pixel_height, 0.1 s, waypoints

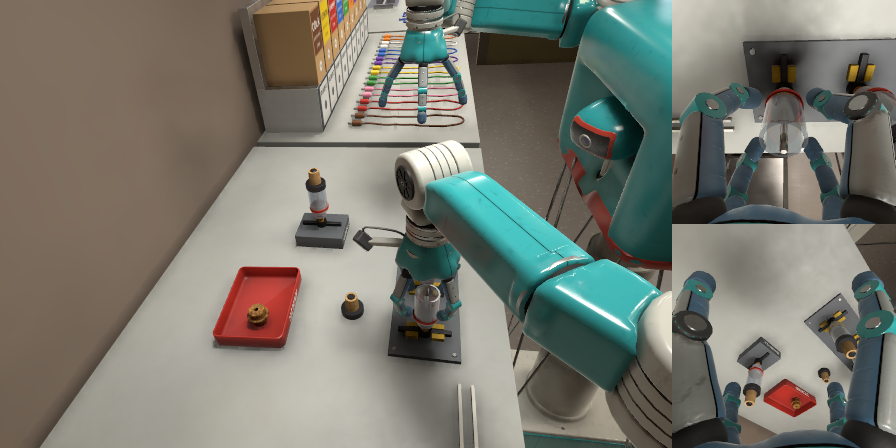R 129 308 726, 0 100 0, -16 0 -99, 126, tips 0 -73 123, 72 0 123, 0 72 123, -72 0 123. L 85 472 394, 0 100 0, -54 0 84, 53, tips 0 33 123, 33 0 123, 0 -33 124, -33 0 124. Base. Camera 564, -6 63 78, 99 10 0

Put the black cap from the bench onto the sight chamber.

R421099257 L425287113500500500501t500500500i500500500m500500500r500500500 B500500500
